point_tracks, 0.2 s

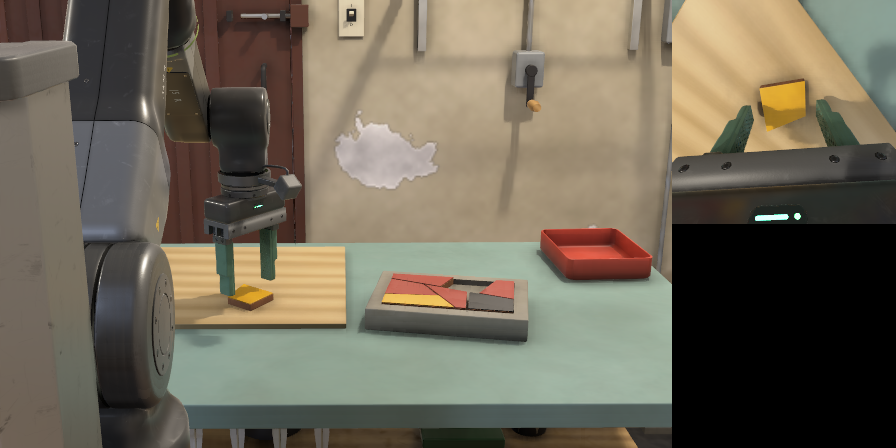R -121 75 1164, 1 96 28, -63 22 -74, 68. Base. Camera 436, -1 -96 -28
0: (244.1, 192.6, 1.130)
1: (269.2, 268.9, 1.196)
2: (223.9, 286.0, 1.131)
base: (0.000, 0.000, 0.000)

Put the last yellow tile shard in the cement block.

0: (244.3, 198.1, 1.132)
1: (269.4, 274.0, 1.198)
2: (224.2, 291.4, 1.133)
